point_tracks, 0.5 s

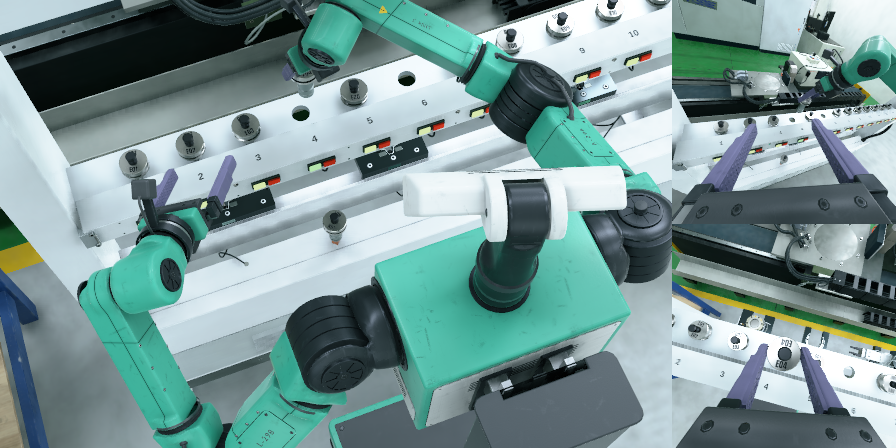R -52 -252 1532, -20 2 98, 86 -48 18, 47. L -187 -72 1314, 15 -61 78, 93 -18 -33, 80. Camera 2338, -3 -41 -91
0: (315.9, 50.5, 1.414)
1: (284.2, 74.5, 1.526)
2: (320.5, 55.8, 1.538)
10: (173.7, 224.3, 1.221)
11: (231.1, 163.3, 1.297)
12: (166.9, 178.0, 1.330)

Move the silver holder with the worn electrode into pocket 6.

0: (382.3, 22.8, 1.411)
1: (349.2, 46.3, 1.524)
2: (380.5, 31.7, 1.533)
10: (174.9, 224.0, 1.220)
11: (232.2, 163.1, 1.297)
12: (167.9, 177.7, 1.330)
